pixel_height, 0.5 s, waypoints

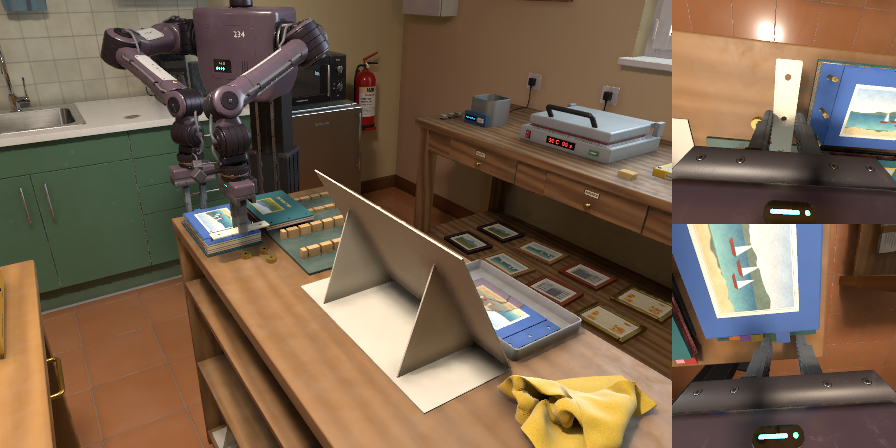R -389 560 1284, -1 100 -1, -85 -1 -52, 30. L -226 514 1064, 0 100 0, -52 0 85, 27. Base. Camera 603, 0 43 90, 100 0 0

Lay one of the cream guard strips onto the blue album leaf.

R195202054500500500500 L234219091500501500494 B500500500
